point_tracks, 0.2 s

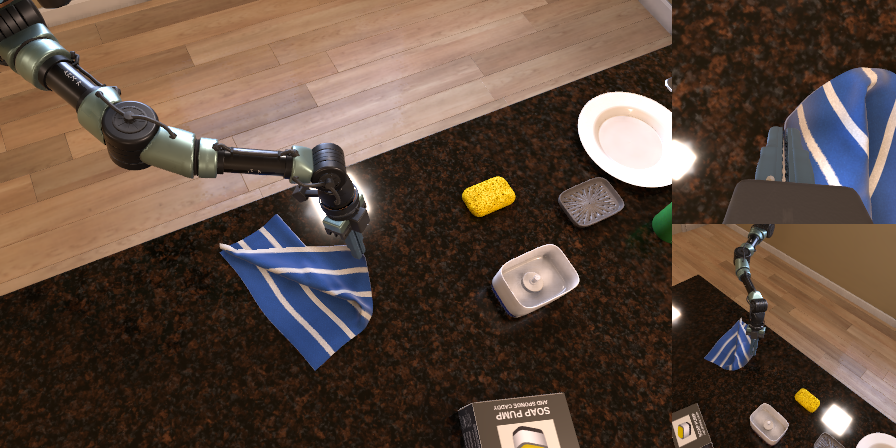R 43 51 1067, 23 58 78, -51 75 -41, 2. Camera 1941, 7 -44 -89
0: (343.6, 212.3, 0.973)
1: (360.0, 244.9, 1.071)
2: (354.2, 253.8, 1.062)

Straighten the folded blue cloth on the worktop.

0: (343.8, 212.2, 0.965)
1: (360.3, 244.8, 1.064)
2: (354.3, 254.1, 1.054)
